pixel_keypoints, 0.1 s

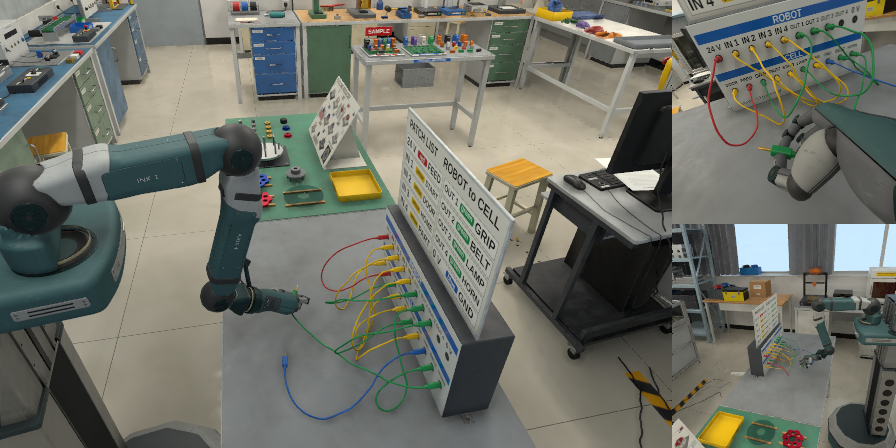R -108 195 1154, 25 6 97, 92 30 -26, 2, tips 18 34 107, 21 56 108, 6 45 62. Base. Camera 889, 1 -81 -58

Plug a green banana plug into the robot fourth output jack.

R442616496456606495461609497t501512494i500489494m500500500 B500500500
